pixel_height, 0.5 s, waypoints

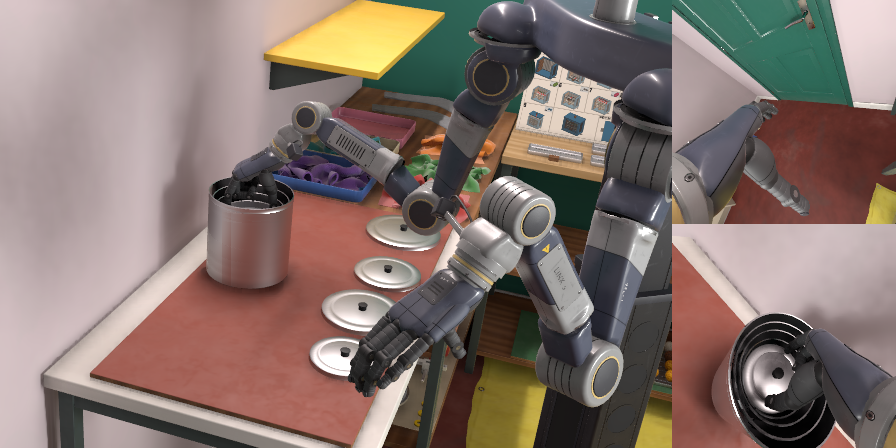R -109 761 1672, 0 100 0, -100 0 0, 51, tips 15 2 125, 15 92 126, 7 43 74, -10 40 66, -21 39 59. L 147 609 906, 0 100 0, 86 0 50, 96, tips 15 29 113, 21 -123 113, 4 -123 114, -13 -124 111, -29 -119 91. Base. Camera 910, 4 42 91, 100 -9 0

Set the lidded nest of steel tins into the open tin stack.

R245209150500500500499t499500500i501500499m500500500r500500500l500500499 L408369301t499500500i500500500m500500500r500500500l500499499 B500500500
